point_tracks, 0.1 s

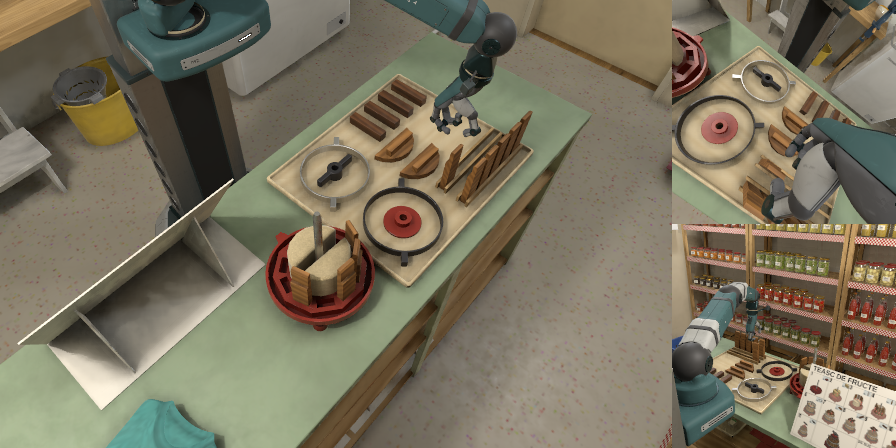R 260 -187 1104, 28 82 50, -62 -24 75, 22, tips 17 21 106, 17 73 108, 6 43 74. Base. Camera 992, 0 -56 -83
0: (447.0, 81.7, 1.045)
1: (464.9, 136.5, 1.089)
2: (449.2, 134.3, 1.120)
3: (0.017, 0.021, 0.106)
4: (0.017, 0.073, 0.108)
5: (0.006, 0.043, 0.074)
base: (0.000, 0.000, 0.000)

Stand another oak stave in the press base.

0: (445.7, 91.6, 1.070)
1: (464.6, 143.1, 1.118)
2: (448.5, 141.3, 1.148)
